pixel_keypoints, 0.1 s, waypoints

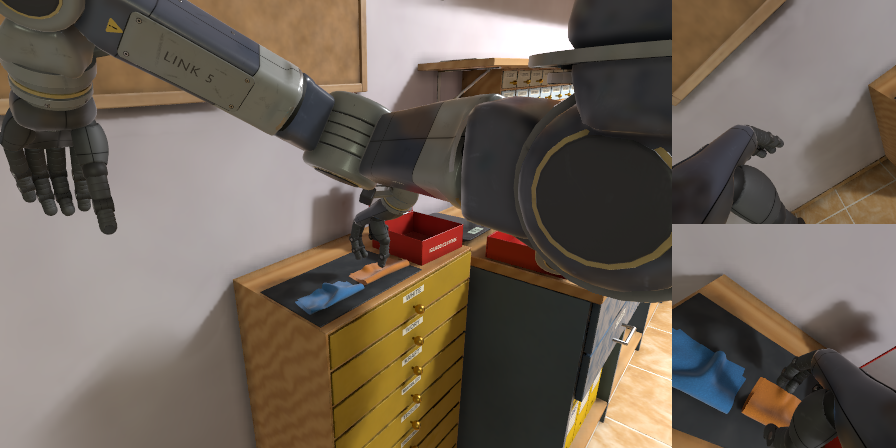R 75 70 849, 4 94 33, -62 -23 75, 46, tips 15 16 124, 24 78 126, 6 77 125, -10 41 66, -21 39 60. L -268 -13 436, 4 94 33, 70 21 -69, 96, tips 15 12 123, 21 -106 124, 4 -106 125, -13 -107 122, -28 -104 102. Camera 404, -4 -94 -33

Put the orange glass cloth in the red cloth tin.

R533484510544570513525557507t500500500m500500500l500500500 L227310501272496501243467501
